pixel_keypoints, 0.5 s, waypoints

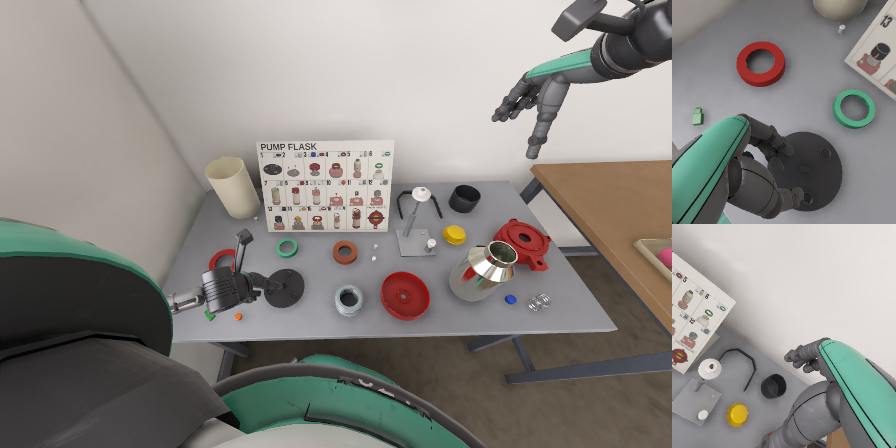R 317 -163 396, 3 61 79, -1 -79 61, 96, tips 15 -12 123, 21 106 124, 4 106 125, -13 107 122, -28 104 102. L -173 162 598, 55 32 77, 81 0 -58, 29, tips 15 -22 126, 23 -74 128, 6 -59 120, -10 -40 66, -21 -39 60. Base. Head 19 48. Camera 1344, -2 -61 -79

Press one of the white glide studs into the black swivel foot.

R731237501695390501662337501t500500500i500500500m500500500r500500500l500500500 L394579501446593478424586520t499535497i493469496m500516456r500500500l499500500 B500500500
